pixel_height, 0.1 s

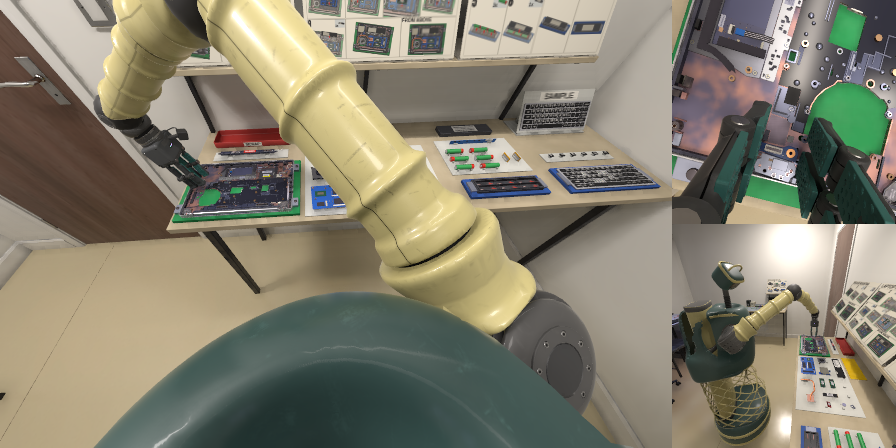R -448 493 547, 32 95 4, 8 1 -100, 33. Base. Head -27 54. Camera 540, 0 81 59, 100 0 0

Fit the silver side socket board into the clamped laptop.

R197178040500500500492 B500500500
